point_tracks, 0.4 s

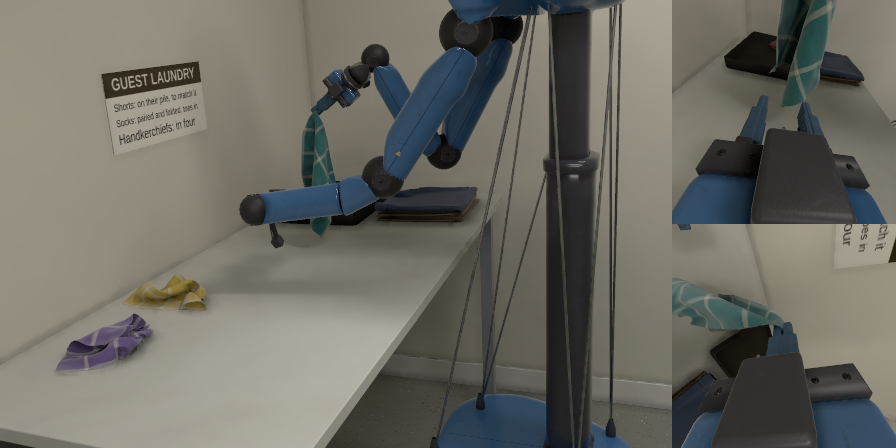R -52 -320 1989, -70 54 46, -61 -80 1, 2. L -116 -50 1907, 35 -7 93, 94 3 -35, 44. Base. Camera 601, -8 -96 -27
0: (346.8, 82.1, 1.933)
1: (318.9, 112.2, 1.989)
2: (314.2, 106.1, 1.989)
10: (272.5, 206.7, 1.795)
11: (302.9, 204.7, 1.896)
12: (281.0, 204.2, 1.918)
base: (0.000, 0.000, 0.000)

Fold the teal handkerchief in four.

0: (346.9, 82.1, 1.933)
1: (318.7, 112.0, 1.989)
2: (314.4, 106.3, 1.989)
10: (272.6, 206.6, 1.795)
11: (302.9, 204.7, 1.896)
12: (281.0, 204.2, 1.918)
